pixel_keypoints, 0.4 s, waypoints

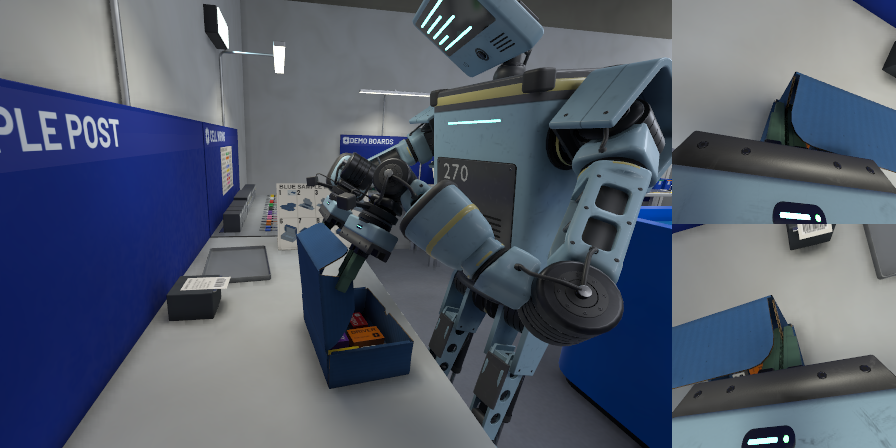R -53 52 802, -51 85 12, -21 -26 94, 2. L 10 108 592, -48 88 2, -40 -24 89, 2. Base. Camera 460, 3 -97 -25

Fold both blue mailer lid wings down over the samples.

R497464541477529521475527510 L543509440505589477506595482
